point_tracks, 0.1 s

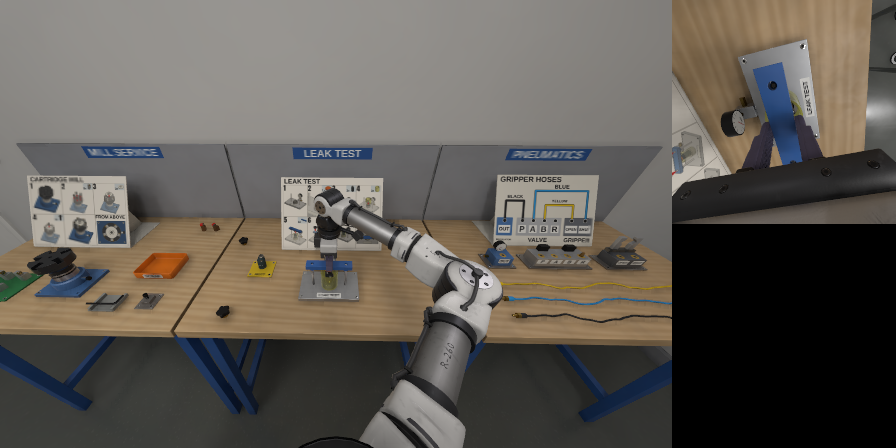R -21 127 723, -1 82 57, -2 57 -82, 30. Base. Head 0 34. Camera 620, 0 -82 -57
0: (328.4, 232.7, 0.655)
1: (328.8, 256.9, 0.744)
2: (328.2, 267.9, 0.703)
base: (0.000, 0.000, 0.000)
head: (0.000, 0.602)

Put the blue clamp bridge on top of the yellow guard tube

0: (328.4, 233.8, 0.656)
1: (328.7, 260.9, 0.733)
2: (328.4, 265.4, 0.716)
